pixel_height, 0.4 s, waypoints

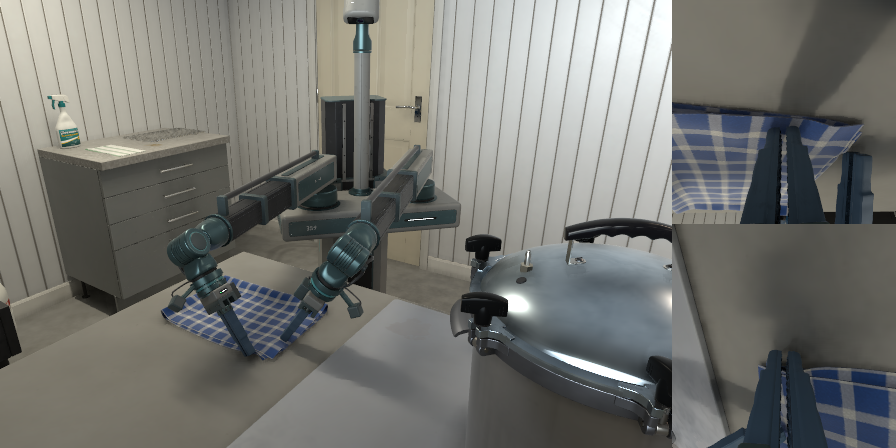R -185 577 816, 49 82 -30, -56 56 62, 4. L -110 579 874, -55 83 13, -23 0 -97, 4. Camera 597, 0 35 94, 100 1 0

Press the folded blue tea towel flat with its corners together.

R246348023517529488503 L286333018500500500503
